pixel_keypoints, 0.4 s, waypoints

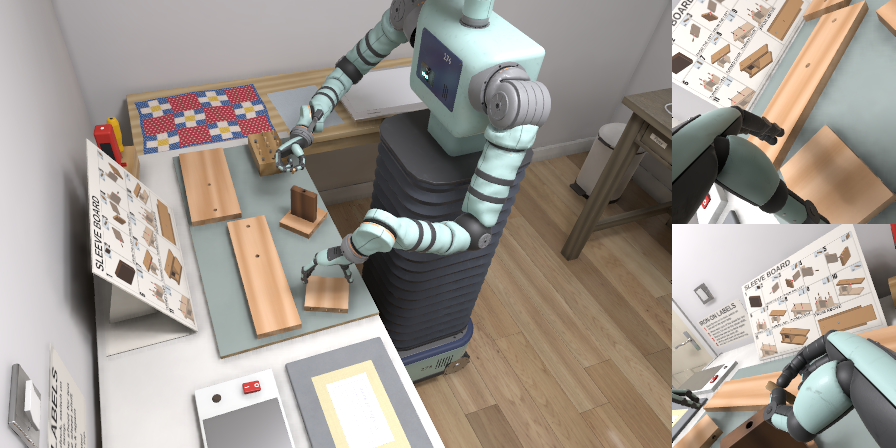R -110 -132 1347, 28 85 -45, -95 18 -24, 0, tips 15 30 91, 16 45 92, 5 38 54. L -18 123 1190, -5 71 70, 100 6 1, 81, tips 13 11 103, 18 -89 104, 4 -89 106. Base. Camera 1867, 5 -71 -70

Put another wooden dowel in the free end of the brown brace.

R457399499472441480462444479t501504498i500497498m500500500 L493525500t500500500i500500500m500500500 B500500500
